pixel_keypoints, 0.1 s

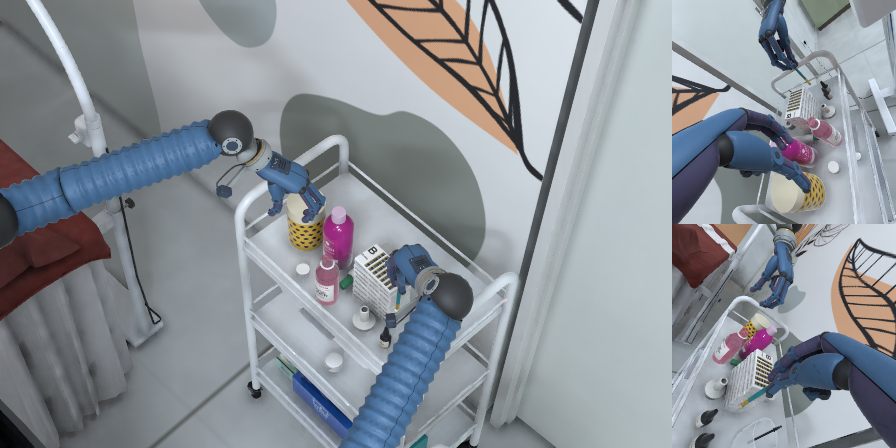R 124 116 2061, -10 35 93, -32 -90 30, 1, tips 15 32 144, 24 48 142, 6 48 142, -9 32 67. L -95 -23 2154, 3 58 82, -99 -12 12, 54, tips 15 -7 144, 24 -76 142, 6 -76 142, -9 -31 71. Camera 2623, 1 -61 -79

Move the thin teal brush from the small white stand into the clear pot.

R581556500575590501573579500t500502500i500498499m500499499r500500500 L448426500435478500468484500t500500500i500500500m500500500r500500500
